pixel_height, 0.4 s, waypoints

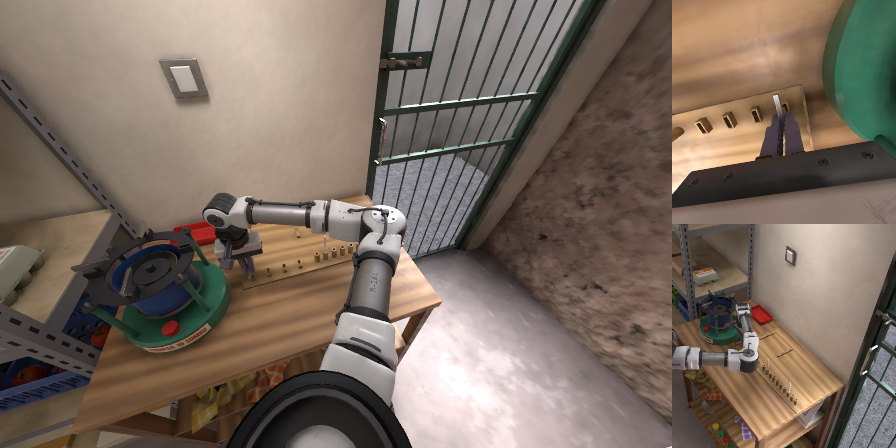R -259 553 401, 1 100 1, -95 1 -31, 5. Base. Camera 616, 0 68 73, 100 0 0

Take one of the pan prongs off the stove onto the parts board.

R249269053500500500495 B500500500
